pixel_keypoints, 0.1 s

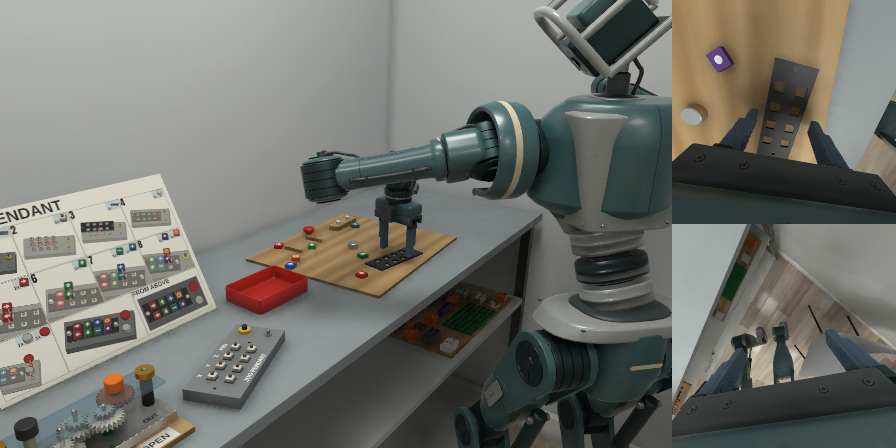R 661 -136 1455, 0 95 33, 98 -6 17, 110. L 149 58 1400, 0 95 33, 70 24 -68, 70. Base. Camera 549, 0 -95 -33

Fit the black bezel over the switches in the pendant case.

R762349500 L561467501573544501545528501 B500500500
